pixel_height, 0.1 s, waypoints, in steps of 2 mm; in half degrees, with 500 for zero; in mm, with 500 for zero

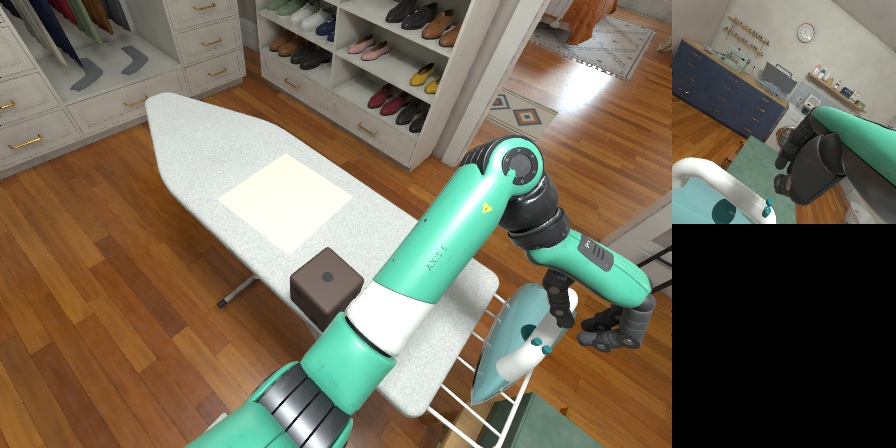R 392 399 154, 31 91 -27, 68 -41 -61, 6, tips 21 42 152, 30 68 154, 6 69 154. Camera 1477, 8 79 60, 99 -11 0

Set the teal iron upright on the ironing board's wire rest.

R579323539500500500504t500501501i500505500m500505500
